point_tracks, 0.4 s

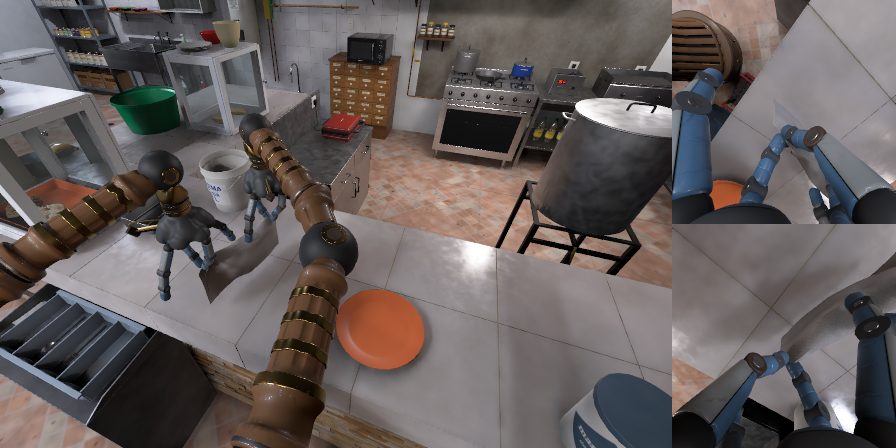R -204 -26 951, 1 77 64, -89 -28 35, 0, tips 0 -4 178, 116 0 177, 3 14 181, -123 0 175. L -360 105 800, 1 76 65, -89 -29 35, 0, tips 0 7 179, 115 0 177, -1 -9 179, -115 0 177. Camera 771, -1 -76 -65
0: (265.0, 182.6, 0.874)
1: (273.7, 215.6, 0.948)
2: (268.5, 213.9, 0.955)
3: (0.000, -0.004, 0.178)
4: (0.116, 0.000, 0.177)
5: (0.003, 0.014, 0.181)
6: (-0.123, 0.000, 0.175)
10: (186.1, 228.5, 0.723)
11: (198.0, 260.9, 0.803)
12: (203.5, 263.4, 0.797)
13: (0.000, 0.007, 0.179)
14: (0.115, 0.000, 0.177)
15: (-0.001, -0.009, 0.179)
16: (-0.115, 0.000, 0.177)

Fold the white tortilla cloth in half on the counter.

3: (0.000, 0.009, 0.170)
5: (0.000, -0.008, 0.167)
6: (-0.129, 0.000, 0.170)
10: (186.1, 228.4, 0.722)
11: (198.0, 260.9, 0.803)
12: (203.5, 263.4, 0.796)
13: (0.000, -0.007, 0.171)
14: (0.116, 0.000, 0.177)
15: (0.000, 0.010, 0.167)
